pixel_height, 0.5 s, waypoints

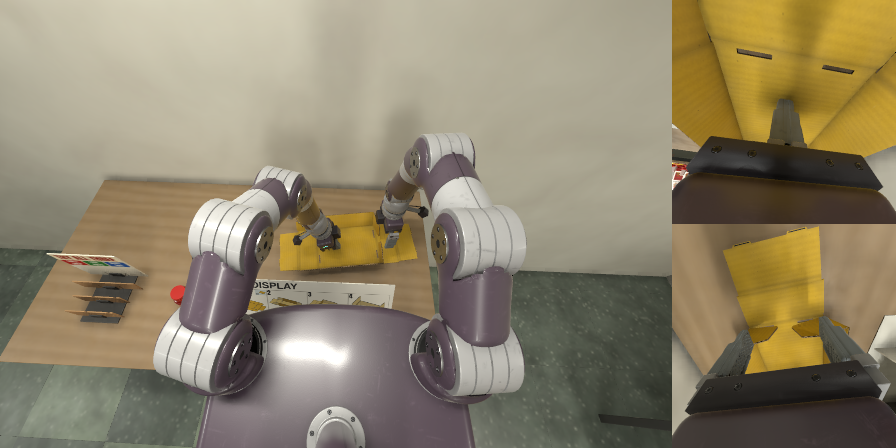R 168 822 455, 0 100 0, 9 0 -100, 93. L -1 896 437, 34 94 3, -8 -1 100, 0. Base. Camera 915, 0 86 51, 100 0 0

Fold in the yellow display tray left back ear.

R375229095499500509419 L329239056498500507590 B500500500
